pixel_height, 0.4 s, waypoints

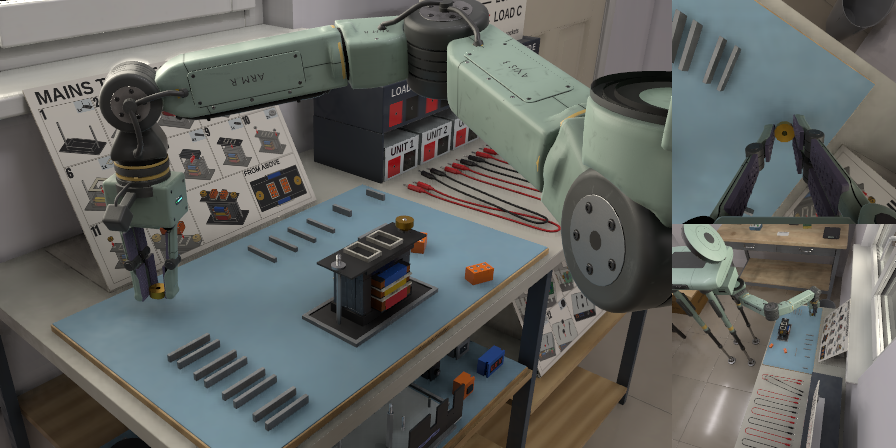R -232 457 761, 0 100 0, -98 0 21, 22. Base. Camera 512, 0 44 90, 100 0 0

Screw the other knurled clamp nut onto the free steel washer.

R205259095500453500478
